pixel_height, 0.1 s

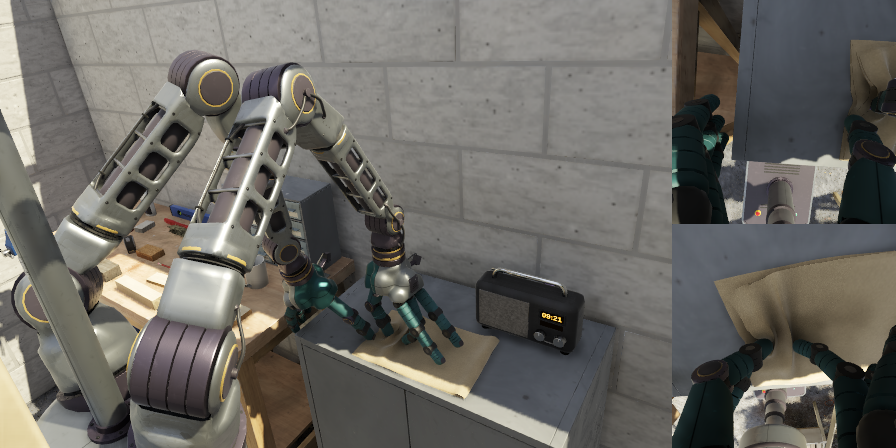R 50 903 1114, 1 100 -1, 73 -2 -69, 33, tips 0 -34 232, 37 164 207, 0 28 234, -37 157 213. L -133 915 1196, 23 94 26, 84 -6 -53, 202, tips 0 121 232, 37 -117 235, 0 -117 235, -37 -117 235. Camera 935, -6 44 89, 99 13 0

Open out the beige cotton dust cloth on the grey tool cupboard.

R397331032500500500479t500510497i500491507m500486495r500498502 L331324017501500503492t500495502i500500500m500500500r500500500
